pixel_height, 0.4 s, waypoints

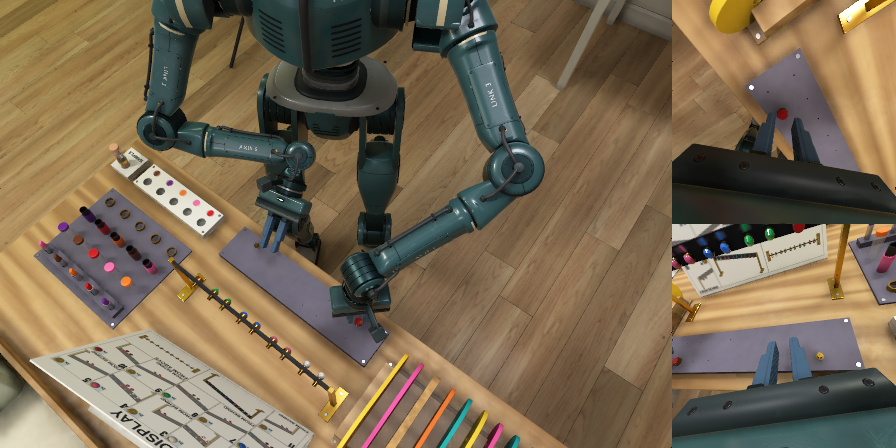R -173 986 494, -36 58 -73, -88 6 47, 17. L 19 997 331, -2 100 -2, -99 -2 -12, 23. Base. Camera 1037, -2 88 48, 100 3 0

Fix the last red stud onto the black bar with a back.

R272246033492503511500 L358316037502500498500 B500500500
